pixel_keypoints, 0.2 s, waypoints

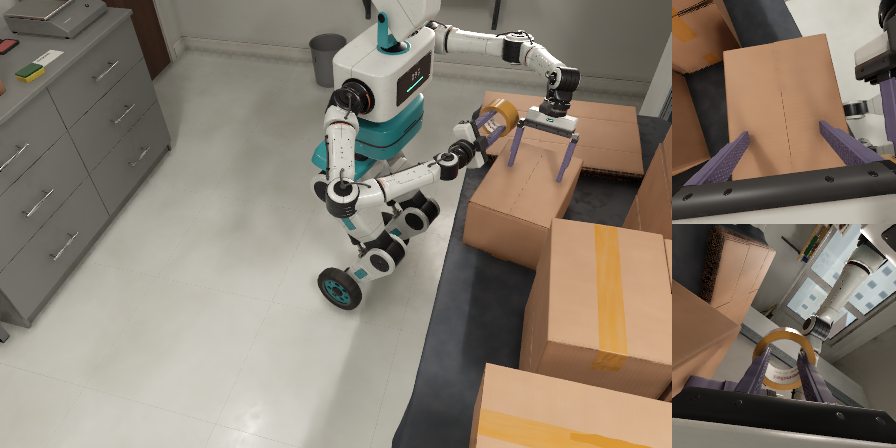R 470 -304 1619, 66 -58 47, -41 -81 -41, 49. L 568 -156 1586, -13 87 48, -84 -35 41, 128. Base. Camera 1248, -6 -70 -71

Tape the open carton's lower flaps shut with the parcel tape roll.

R644361521674358520668311509 L710361502672408503722433503 B500500500
